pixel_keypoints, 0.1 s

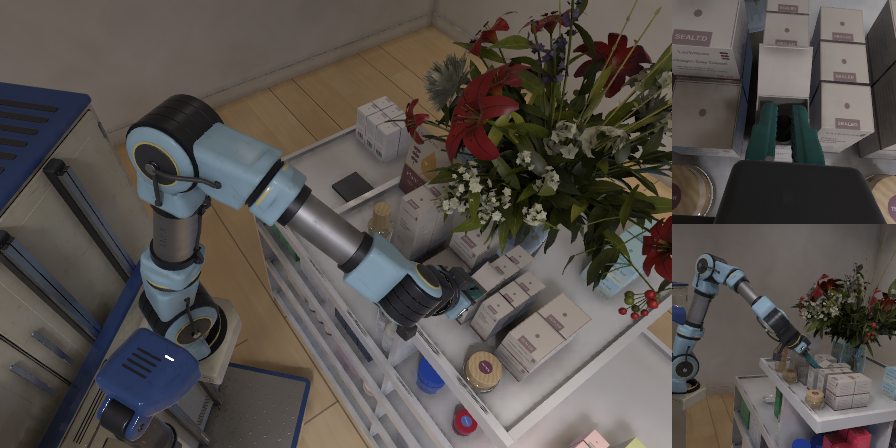R 244 118 809, 60 10 80, 54 68 -49, 10. Camera 809, 0 -60 -80

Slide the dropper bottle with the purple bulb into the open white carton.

R608599500626583504644612495
